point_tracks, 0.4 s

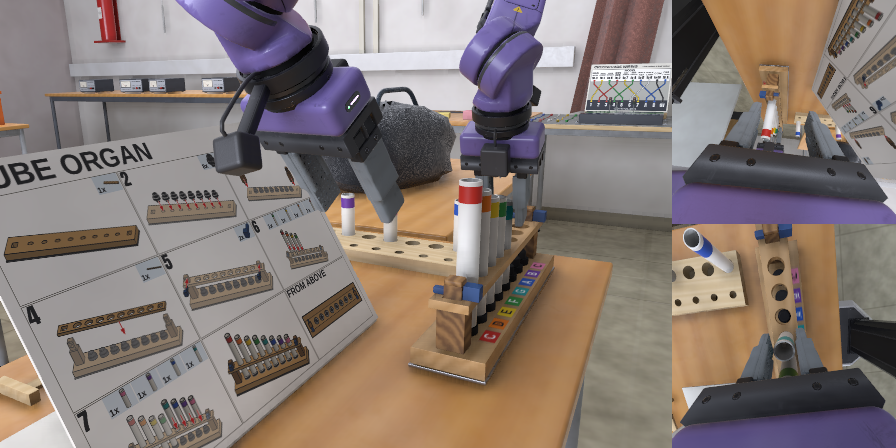R 225 -16 771, 17 84 52, 89 10 -45, 34. L 17 -24 510, 39 66 64, -77 -15 63, 62. Base. Camera 330, -2 -96 -27
0: (500.8, 128.8, 0.709)
1: (482.2, 209.4, 0.783)
2: (523.1, 213.2, 0.759)
10: (295.8, 86.3, 0.434)
11: (320.0, 190.9, 0.536)
12: (392.3, 202.0, 0.485)
base: (0.000, 0.000, 0.000)

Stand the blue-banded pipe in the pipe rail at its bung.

0: (502.3, 112.8, 0.704)
1: (483.4, 195.4, 0.779)
2: (524.6, 198.8, 0.754)
10: (295.7, 86.4, 0.434)
11: (320.0, 191.0, 0.536)
12: (392.3, 202.0, 0.485)
